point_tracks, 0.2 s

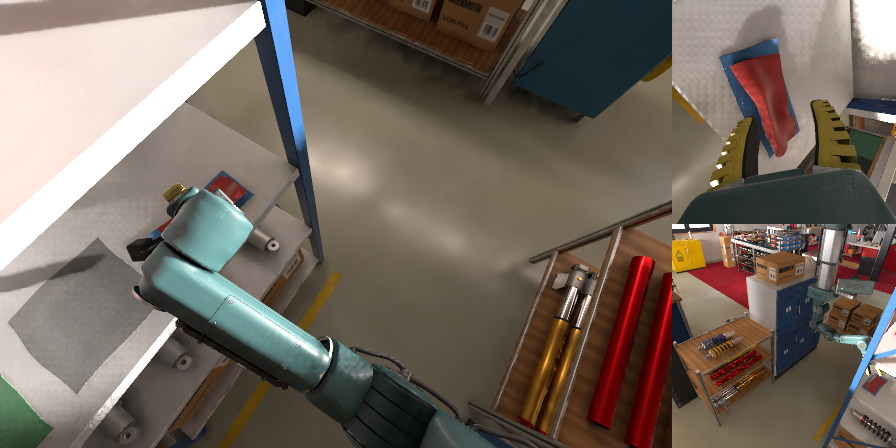R -254 -23 520, -50 -12 86, -58 -69 -43, 67. Base. Camera 1488, 0 -36 -93
0: (200.4, 216.9, 0.417)
1: (211.8, 226.5, 0.539)
2: (173.8, 192.2, 0.501)
base: (0.000, 0.000, 0.000)

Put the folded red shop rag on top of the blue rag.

0: (184.3, 213.7, 0.411)
1: (203.4, 227.4, 0.537)
2: (155.9, 185.5, 0.491)
